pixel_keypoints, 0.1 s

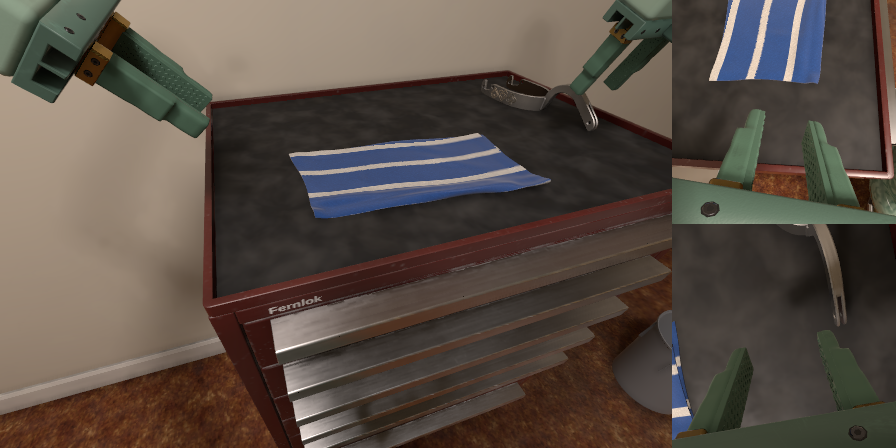R 365 -198 422, -7 47 88, 96 -20 19, 50. L -125 -101 265, 62 38 69, 18 78 -60, 30. Camera 229, 0 -74 -68

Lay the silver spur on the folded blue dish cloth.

R853140504739290503780282503 L170140502
